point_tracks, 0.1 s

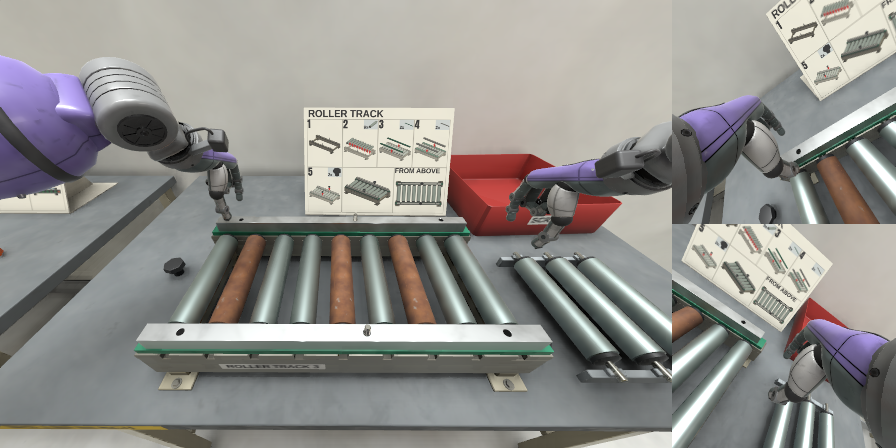R 325 5 386, 0 78 62, -1 -62 78, 35, tips 15 12 124, 14 81 125, 6 44 74, -10 40 66. L -205 -40 446, 0 78 63, 0 63 -78, 33, tips 15 -14 124, 15 -80 126, 6 -44 74, -10 -40 66. Base. Head 0 39. Camera 1205, 0 -78 -63
0: (569.0, 158.8, 0.311)
1: (534.9, 236.5, 0.364)
2: (513.4, 216.0, 0.407)
3: (0.015, 0.012, 0.124)
4: (0.014, 0.081, 0.125)
5: (0.006, 0.044, 0.074)
6: (-0.010, 0.040, 0.066)
10: (211.1, 142.4, 0.371)
11: (227.1, 210.6, 0.426)
12: (236.7, 195.7, 0.467)
13: (0.015, -0.014, 0.124)
14: (0.015, -0.080, 0.126)
15: (0.006, -0.044, 0.074)
16: (-0.010, -0.040, 0.066)
base: (0.000, 0.000, 0.000)
head: (0.001, 0.678)

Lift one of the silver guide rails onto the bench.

0: (569.1, 158.9, 0.311)
1: (534.9, 236.5, 0.364)
2: (513.5, 216.0, 0.407)
4: (0.014, 0.082, 0.125)
5: (0.006, 0.043, 0.074)
6: (-0.010, 0.041, 0.066)
10: (212.9, 144.2, 0.373)
11: (228.7, 211.8, 0.428)
12: (238.0, 197.0, 0.468)
